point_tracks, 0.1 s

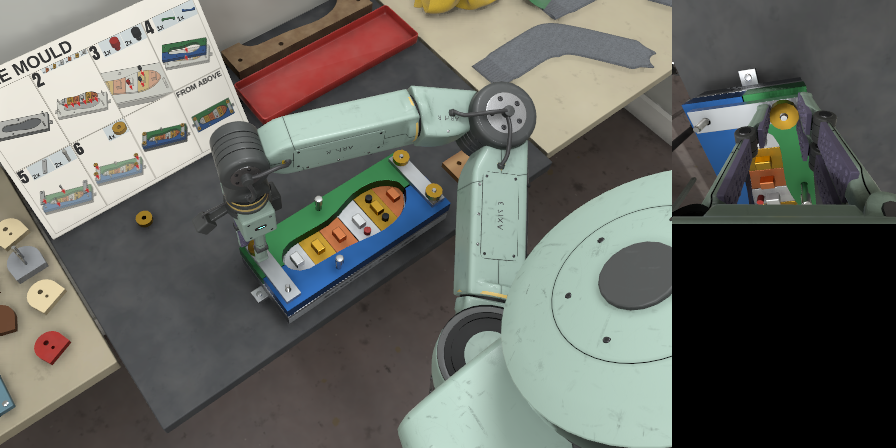R -131 33 1076, -2 50 87, -47 -77 43, 27. Base. Camera 1038, 2 -50 -87
0: (247.9, 204.8, 0.972)
1: (261.1, 254.4, 1.066)
2: (249.2, 231.9, 1.086)
base: (0.000, 0.000, 0.000)

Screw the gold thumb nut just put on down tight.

0: (248.7, 205.2, 0.973)
1: (254.7, 252.6, 1.068)
2: (256.9, 234.2, 1.085)
